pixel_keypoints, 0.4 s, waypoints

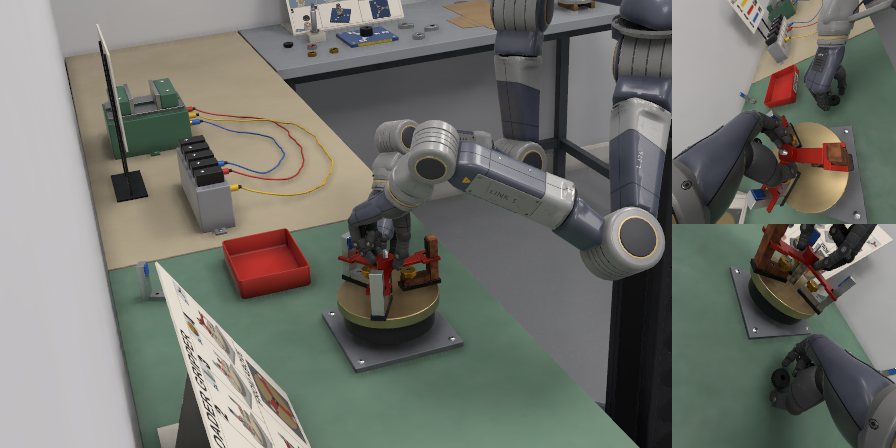R 91 81 1650, 8 90 43, -46 42 -79, 27, tips 14 18 124, 15 76 125, 6 44 73, -10 41 64, -21 39 57. L 78 52 1439, 8 89 44, 74 24 -63, 29, tips 15 -24 124, 24 -68 125, 6 -68 125, -10 -40 66, -22 -39 60. Base. Camera 1673, -8 -89 -44

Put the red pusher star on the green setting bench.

R546476500554558499545574501t500500500i500499500m500500501r500500502l501500502 L544444500555552505541545496t500498500i500508500m500502500r500501500l500500500
